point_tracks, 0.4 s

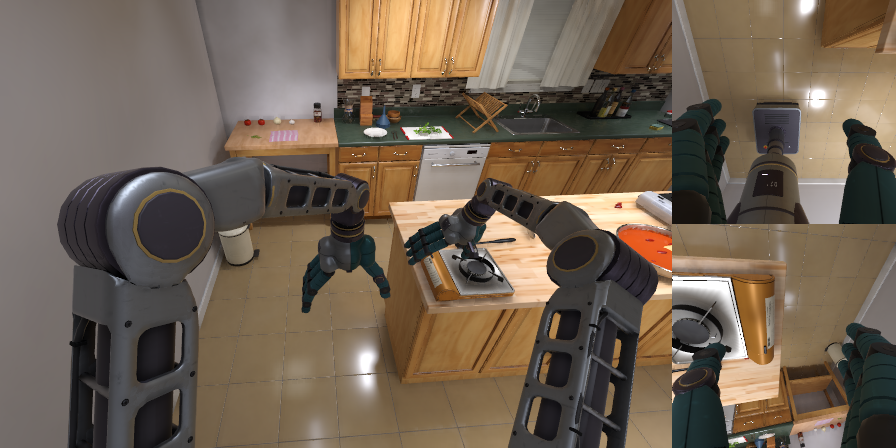R 400 112 1176, -21 59 78, -98 -6 -21, 202, tips 0 -119 232, 37 116 235, 0 116 235, -37 116 235. L 28 205 900, 0 79 61, 100 -4 6, 202, tips 0 120 232, 37 -117 234, 0 -117 234, -37 -117 234. Camera 1006, 0 -79 -61
0: (454.1, 234.8, 1.082)
1: (463.5, 253.1, 1.200)
2: (411.8, 250.9, 1.153)
3: (0.000, -0.119, 0.232)
4: (0.037, 0.116, 0.235)
5: (0.000, 0.116, 0.235)
6: (-0.037, 0.116, 0.235)
10: (345.4, 263.6, 0.826)
11: (381.5, 290.3, 0.906)
12: (307.0, 294.5, 0.894)
13: (0.000, 0.120, 0.232)
14: (0.037, -0.117, 0.234)
15: (0.000, -0.117, 0.234)
16: (-0.037, -0.117, 0.234)

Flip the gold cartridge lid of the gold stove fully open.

0: (435.8, 231.1, 1.153)
1: (443.0, 245.8, 1.283)
2: (395.5, 242.8, 1.224)
10: (345.3, 263.6, 0.827)
11: (381.5, 290.3, 0.906)
12: (307.0, 294.5, 0.894)
